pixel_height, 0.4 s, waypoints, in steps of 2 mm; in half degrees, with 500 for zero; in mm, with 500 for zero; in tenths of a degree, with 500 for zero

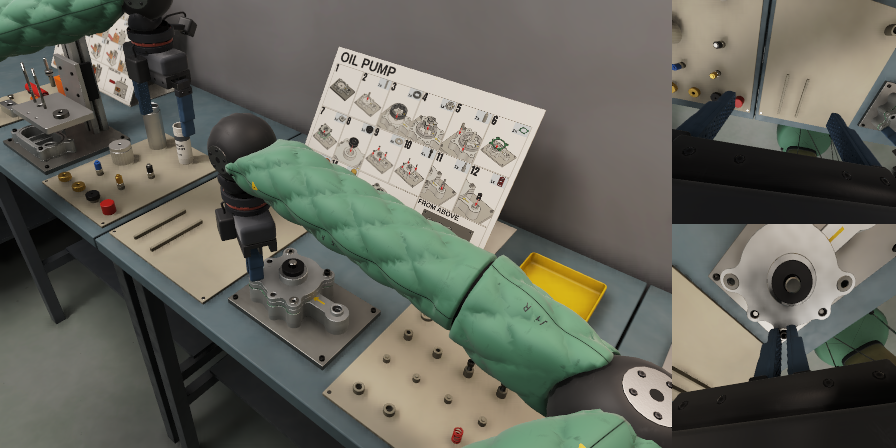R -109 536 581, 0 100 0, 36 0 -93, 9. L -282 405 818, -1 100 0, 77 0 -64, 110. Base. Camera 1388, 2 61 79, 100 -3 0

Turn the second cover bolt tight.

R253268426501516500491 L165116492500500499500 B499500500
